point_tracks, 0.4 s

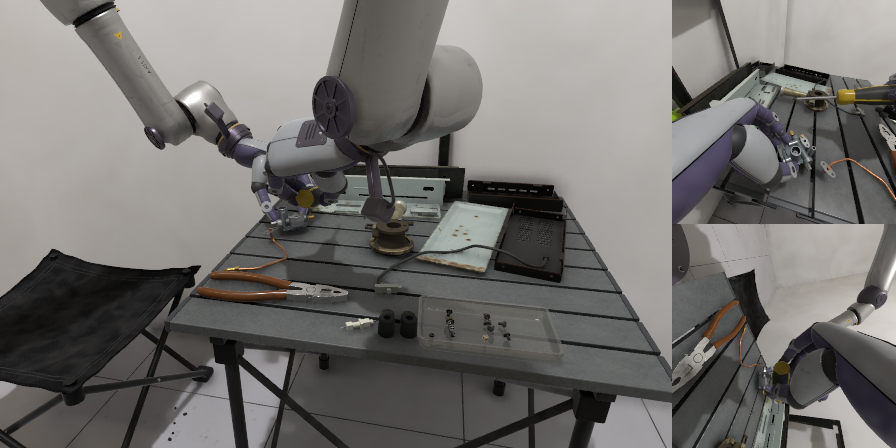R -33 -37 594, 5 37 93, -97 -21 14, 20, tips 15 32 137, 24 70 138, 5 69 137, -11 28 76. L -80 -15 770, 20 95 -23, -95 13 -28, 30, tips 17 -29 136, 24 -73 137, 5 -78 137, -11 -28 70. Camera 320, -1 -91 -40
0: (297.4, 145.4, 0.482)
1: (324.2, 197.7, 0.591)
2: (294.3, 191.4, 0.596)
3: (0.015, 0.032, 0.137)
4: (0.024, 0.070, 0.138)
5: (0.005, 0.069, 0.137)
6: (-0.011, 0.028, 0.076)
10: (275.5, 148.2, 0.797)
11: (272.4, 215.7, 0.763)
12: (302.0, 212.0, 0.777)
13: (0.017, -0.029, 0.136)
14: (0.024, -0.073, 0.137)
15: (0.005, -0.078, 0.137)
16: (-0.011, -0.028, 0.070)

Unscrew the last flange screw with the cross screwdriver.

0: (289.6, 92.6, 0.488)
1: (317.8, 163.8, 0.588)
2: (298.9, 162.5, 0.592)
3: (0.016, 0.045, 0.133)
4: (0.023, 0.062, 0.136)
5: (0.005, 0.063, 0.135)
6: (-0.011, 0.028, 0.071)
10: (275.4, 151.1, 0.797)
11: (276.6, 218.2, 0.765)
12: (297.3, 215.7, 0.774)
13: (0.014, -0.049, 0.131)
14: (0.025, -0.068, 0.137)
15: (0.004, -0.062, 0.131)
16: (-0.011, -0.028, 0.071)
